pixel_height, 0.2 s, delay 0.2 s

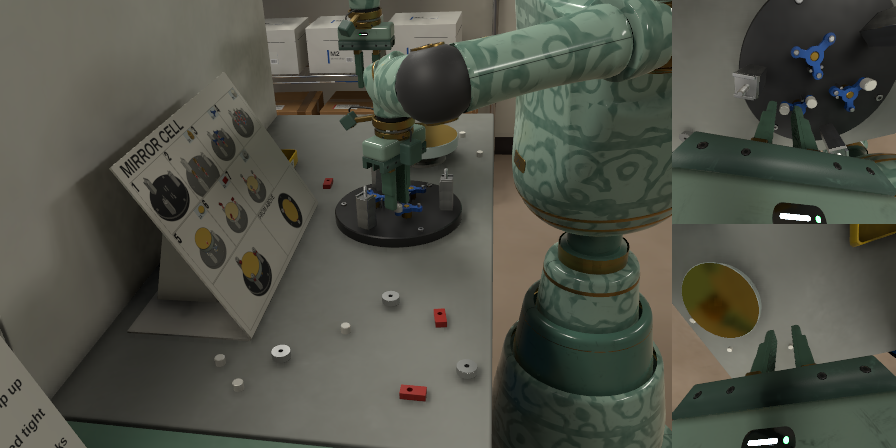R 36 430 1426, 0 100 0, -96 0 27, 22. L 63 525 1045, 0 100 0, 70 0 72, 22. Base. Camera 587, -4 48 88, 100 8 0

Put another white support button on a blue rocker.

R368081158500500500500 L385208082500500500505
